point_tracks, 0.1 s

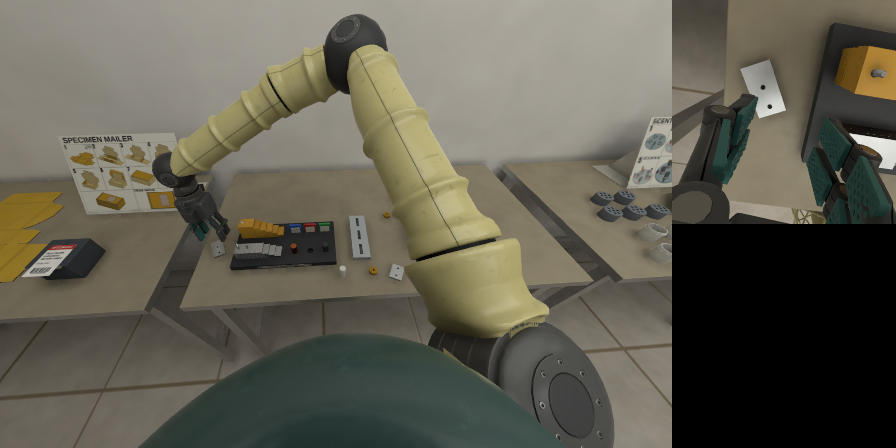R -392 27 716, 1 68 73, 100 4 -5, 58. Base. Head -28 47. Camera 653, 0 -68 -73
0: (194.9, 203.4, 0.628)
1: (200.6, 230.8, 0.718)
2: (224.2, 231.9, 0.714)
base: (0.000, 0.000, 0.000)
head: (-0.488, 0.824)

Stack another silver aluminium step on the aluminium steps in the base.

0: (192.1, 207.3, 0.642)
1: (196.4, 236.5, 0.723)
2: (221.8, 232.0, 0.736)
head: (-0.487, 0.824)
